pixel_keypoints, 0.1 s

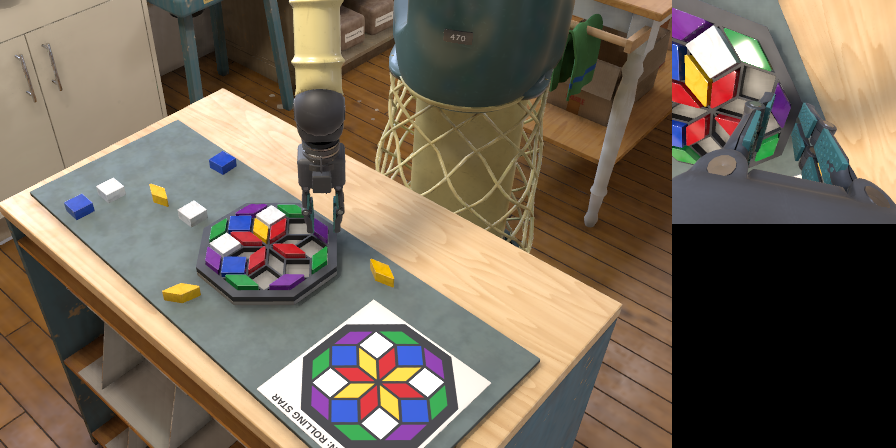R -23 -13 1396, 2 75 66, 100 -3 0, 35. Base. Camera 987, -1 -75 -66

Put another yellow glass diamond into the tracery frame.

R497414485481495485514492487 B500500500
